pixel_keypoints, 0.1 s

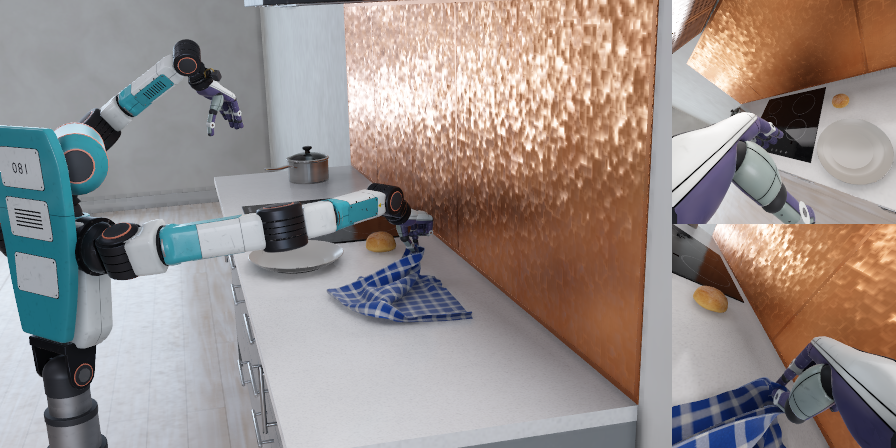R 203 57 2091, 21 87 44, 58 -48 66, 0, tips 16 39 120, 17 54 120, 7 33 70, -8 29 64, -17 31 56. L -295 -257 2183, 5 96 26, -56 24 -80, 93, tips 15 10 122, 21 -103 119, 4 -105 123, -13 -106 119, -28 -102 98. Camera 1615, -5 -96 -26

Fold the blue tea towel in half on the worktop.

R574477502579542502583535503t504526486i506469483m500500500r500500499l500500501 L386288500375360500403351500
